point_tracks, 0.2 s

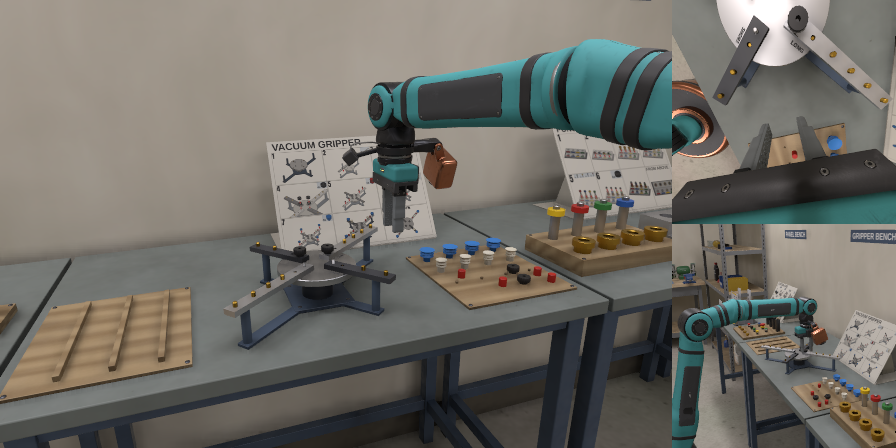R 113 -2 898, 2 95 30, -28 -28 92, 36. Camera 412, -2 -95 -30
0: (393.4, 161.2, 0.862)
1: (397.9, 225.9, 0.873)
2: (386.6, 217.9, 0.924)

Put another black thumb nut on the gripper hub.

0: (438.3, 160.4, 0.860)
1: (446.9, 224.3, 0.875)
2: (425.3, 217.9, 0.918)
